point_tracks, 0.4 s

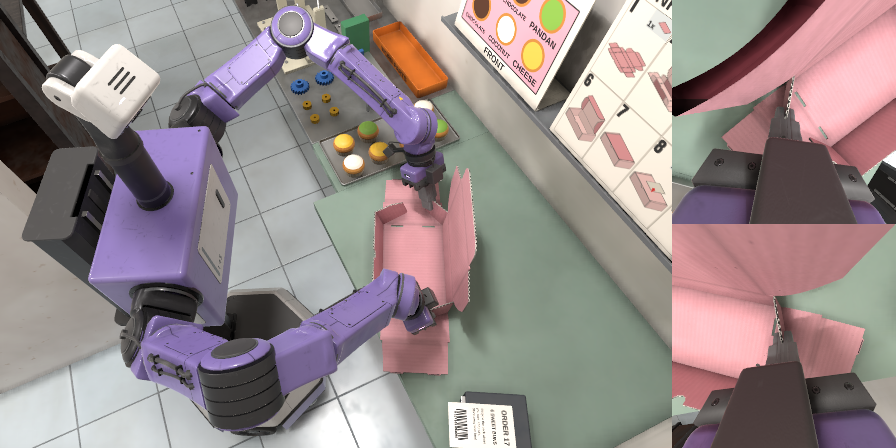R 190 189 1012, 43 32 84, 31 82 -48, 2. L 223 -50 1155, 26 76 59, -77 53 -36, 2. Base. Camera 1018, -8 -52 -85
0: (408.0, 302.7, 0.911)
1: (423.3, 308.4, 1.017)
2: (427.5, 317.9, 1.007)
10: (420.5, 159.9, 1.084)
11: (424.9, 204.4, 1.151)
12: (431.3, 199.6, 1.159)
base: (0.000, 0.000, 0.000)

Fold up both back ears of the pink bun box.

0: (402.0, 261.4, 0.972)
1: (429.2, 292.2, 1.040)
2: (426.0, 299.9, 1.030)
10: (422.8, 160.3, 1.087)
11: (425.2, 204.6, 1.156)
12: (430.9, 200.4, 1.163)
